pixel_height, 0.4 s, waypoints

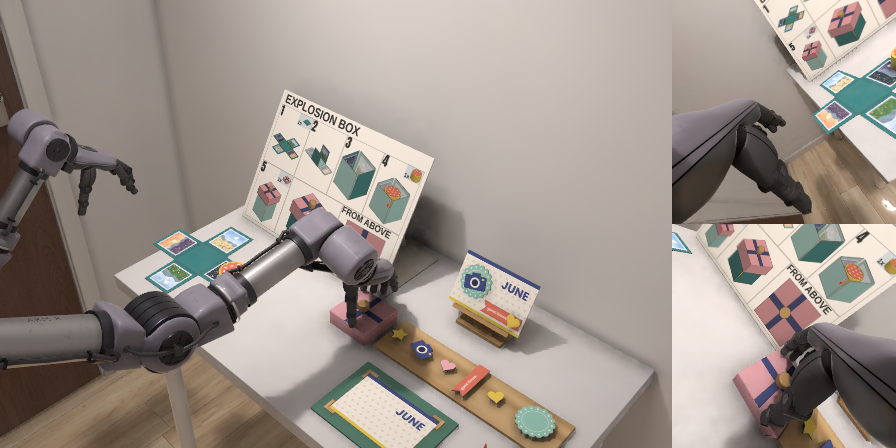R 33 926 1020, 0 100 0, 34 0 94, 83, tips 15 -2 124, 25 95 125, 5 95 125, -15 95 122, -38 92 108. L -492 860 1280, 0 100 0, -70 0 -72, 96, tips 15 12 123, 26 -105 124, 5 -106 125, -16 -106 122, -40 -102 103. Base. Camera 974, -1 59 81, 100 1 0

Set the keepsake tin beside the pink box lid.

R360300053500500500503t500498500i500502500m500502500r500502500l499503499 B500500500
